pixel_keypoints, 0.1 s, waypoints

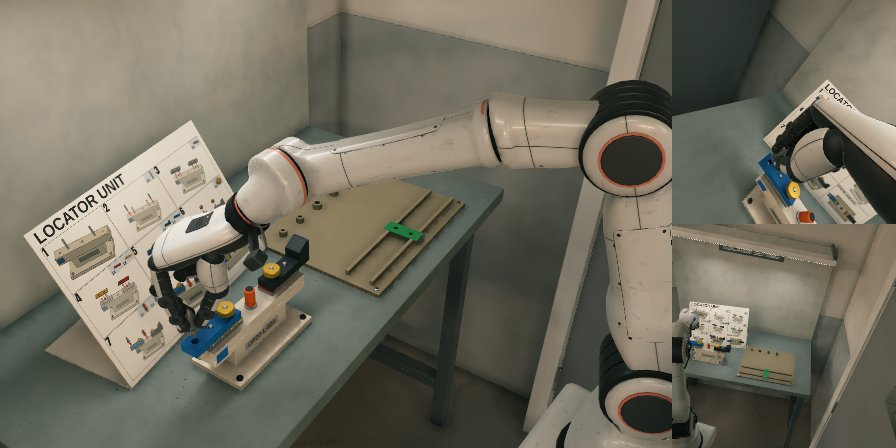R -217 139 1055, -7 81 59, -99 -14 7, 1, tips 21 54 176, 34 75 179, 9 76 177, -14 61 79, -31 59 72. Camera 882, 0 -81 -58

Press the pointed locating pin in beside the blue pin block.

R358550504364642505353639504t503514495i497491497m500495498r500500500l501500501
